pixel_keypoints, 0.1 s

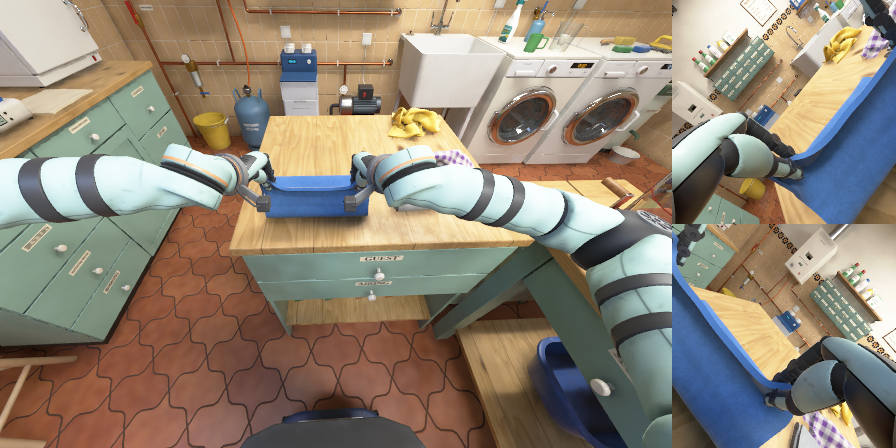R 46 -89 497, -10 34 94, -24 -92 31, 0, tips 14 31 105, 19 41 105, 4 41 106. L -145 -87 484, 5 33 94, -17 93 -32, 0, tips 14 -33 106, 20 -45 106, 2 -40 105. Base. Head -3 34. Camera 1243, 1 -64 -77

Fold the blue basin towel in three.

R530372536521439518517425525t501521492i497488494m500493496 L412371539432438522434427524t501475490i496517493m502506496 B500500500 E500501
